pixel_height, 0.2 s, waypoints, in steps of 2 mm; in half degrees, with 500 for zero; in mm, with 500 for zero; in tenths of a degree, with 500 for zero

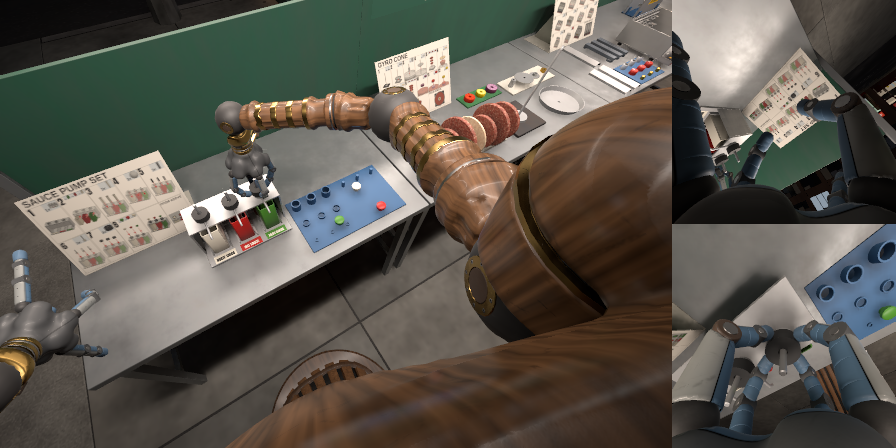R -265 779 614, 0 100 -1, 62 0 -78, 46, tips 0 -34 179, 32 0 179, 0 32 179, -34 0 179. L -639 691 191, -38 66 65, -86 0 -50, 57, tips 0 39 179, 146 0 158, 0 -38 179, -145 0 158. Base. Camera 1773, 0 86 52, 100 0 0

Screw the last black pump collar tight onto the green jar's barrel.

R256186497501588500485t500513495i484500494m500485493r518500492 L067303541500500500501t500500500i500500500m500500500r499500500 B500500500
